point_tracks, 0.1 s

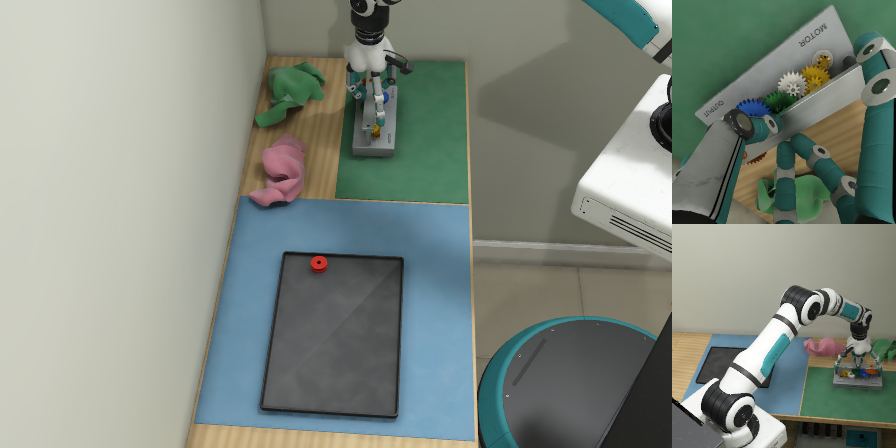R 72 -287 1787, 2 63 77, -100 -4 7, 14, tips 0 -15 147, 89 -29 145, 7 13 147, -7 13 147, -89 -29 145. Camera 1307, -3 -63 -78
0: (368.6, 47.2, 1.694)
1: (376.0, 91.4, 1.786)
2: (360.3, 90.9, 1.788)
3: (0.000, -0.015, 0.147)
4: (0.089, -0.029, 0.145)
5: (0.007, 0.013, 0.147)
6: (-0.007, 0.013, 0.147)
7: (-0.089, -0.029, 0.145)

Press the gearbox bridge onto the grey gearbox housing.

0: (368.5, 47.8, 1.695)
1: (372.6, 91.9, 1.787)
2: (363.4, 91.6, 1.789)
3: (0.000, -0.001, 0.139)
4: (0.090, -0.029, 0.145)
5: (0.002, 0.002, 0.140)
6: (-0.002, 0.002, 0.140)
